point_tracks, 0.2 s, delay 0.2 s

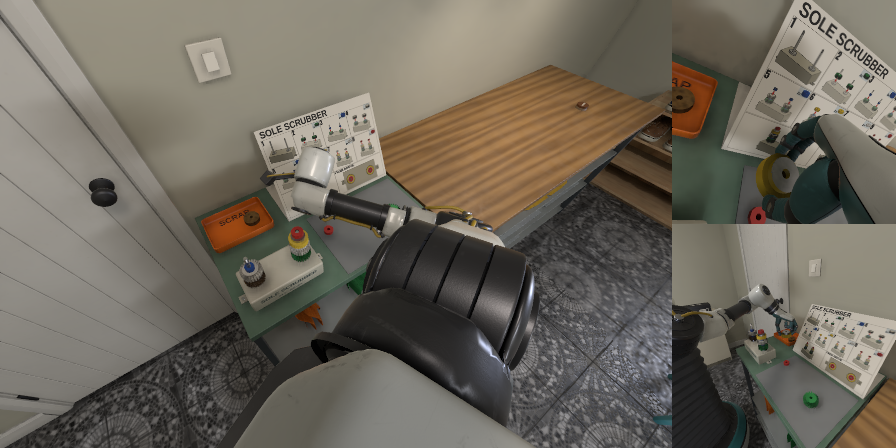R -83 -76 800, 0 61 79, -23 -77 60, 45, tips 15 17 124, 24 76 126, 6 77 125, -10 43 56, -22 42 51. Base. Head -57 52. Camera 750, 0 -61 -79
0: (302.2, 163.3, 0.705)
1: (308.0, 204.5, 0.781)
2: (304.1, 188.4, 0.819)
3: (0.015, 0.017, 0.124)
4: (0.024, 0.076, 0.126)
5: (0.006, 0.077, 0.125)
6: (-0.010, 0.043, 0.056)
7: (-0.022, 0.042, 0.051)
base: (0.000, 0.000, 0.000)
head: (-0.998, 0.911)

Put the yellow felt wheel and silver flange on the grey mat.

0: (321.0, 170.5, 0.763)
1: (322.2, 206.4, 0.843)
2: (322.8, 194.3, 0.873)
3: (0.015, 0.029, 0.122)
4: (0.023, 0.072, 0.125)
5: (0.006, 0.070, 0.124)
6: (-0.011, 0.042, 0.057)
head: (-0.995, 0.911)
